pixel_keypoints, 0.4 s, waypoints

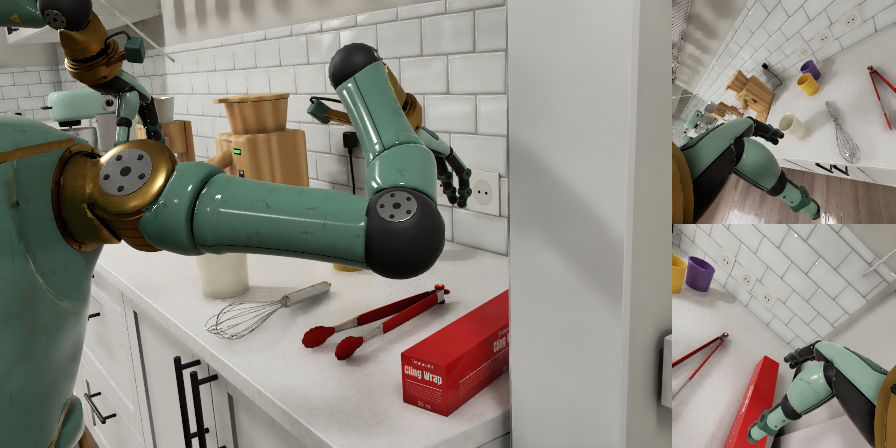R 106 -19 800, 7 92 38, 82 -27 50, 81, tips 13 -10 103, 18 89 104, 3 90 105. L -251 -91 867, 7 97 23, -20 24 -95, 81, tips 13 10 103, 18 -89 104, 3 -89 105. Camera 385, -7 -97 -23

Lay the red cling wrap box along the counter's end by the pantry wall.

R599368500566521536646497484t500500500 L292249500285401500322385500
